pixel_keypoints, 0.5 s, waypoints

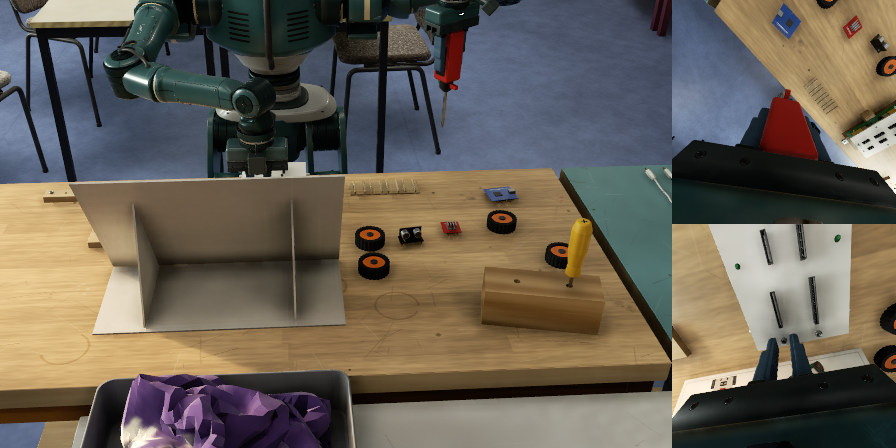R -145 -47 1489, 0 85 53, 100 -3 5, 17. L 233 -336 1611, 0 84 54, -79 33 -52, 42. Base. Camera 844, 0 -84 -54

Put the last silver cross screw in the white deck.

R388356504383441504402440504 L615171499602261501619253498 B500500500
